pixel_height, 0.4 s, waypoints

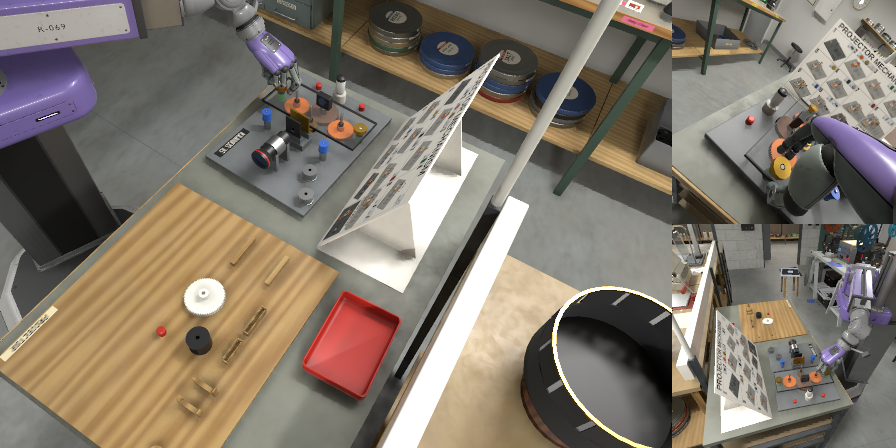R -80 779 916, -1 100 1, 90 1 -43, 40, tips 15 20 122, 24 75 123, 7 74 122, -9 31 78, -18 32 70. Base. Camera 842, 5 83 56, 100 -6 0

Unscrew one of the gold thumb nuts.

R281083063498599500487t500506500i500492500m500494501r500500499l500500501 B500500500
